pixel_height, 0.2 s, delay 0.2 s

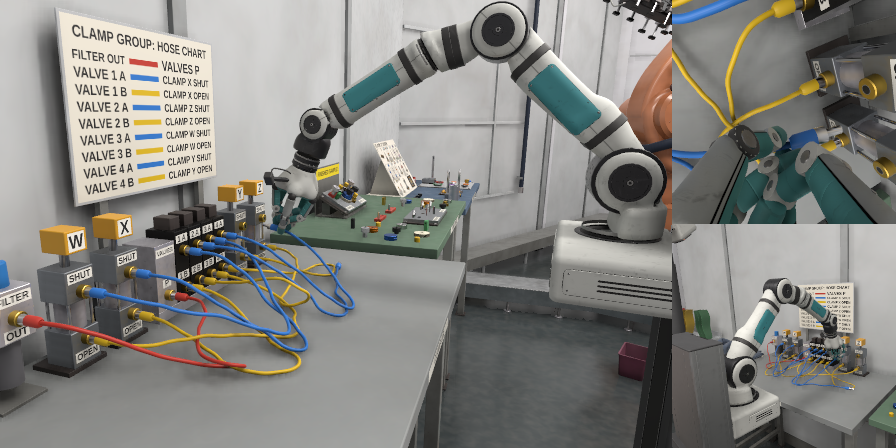R -123 264 1159, -34 94 8, 6 -7 100, 17, tips 0 -10 148, -20 6 93, 17 23 146, -6 9 147, 13 4 124. Base. Camera 393, 0 22 98, 100 -1 0

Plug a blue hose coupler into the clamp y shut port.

R274226129500486500485t500502499i500500500m500500500r502496498l500501499 B500500500
